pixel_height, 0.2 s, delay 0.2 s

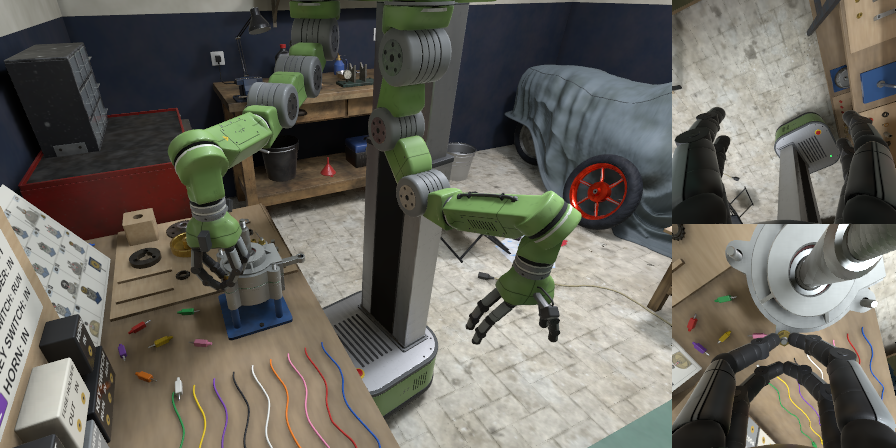R -224 487 591, 0 100 1, 100 0 -6, 7, tips 18 -11 146, 18 12 146, -18 4 144, -18 -7 144. L 340 576 535, 0 100 0, -100 0 -3, 126, tips 18 74 147, 18 -74 147, -18 -74 147, -18 74 147. Base. Camera 645, 0 52 85, 100 1 0

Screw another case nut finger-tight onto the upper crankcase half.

R220277159500536500493t500517492i500475487m500482490r500518490 L510329070500500500500 B500500500
